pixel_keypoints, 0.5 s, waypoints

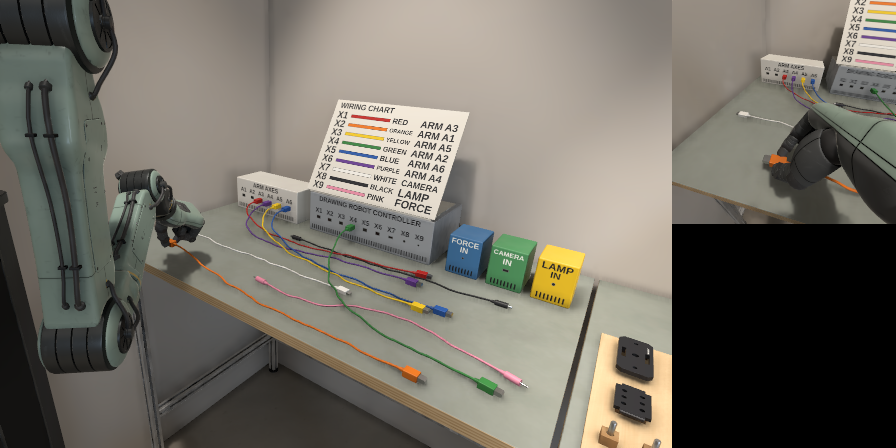R -420 40 1075, -42 68 60, 64 -25 73, 4, tips 20 39 149, 22 69 150, 8 54 76, -14 50 68. Base. Camera 493, 4 -93 -36

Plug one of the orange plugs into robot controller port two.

R367424489363476507369475498t502517495i502483494m500500500r500502499 B500500500
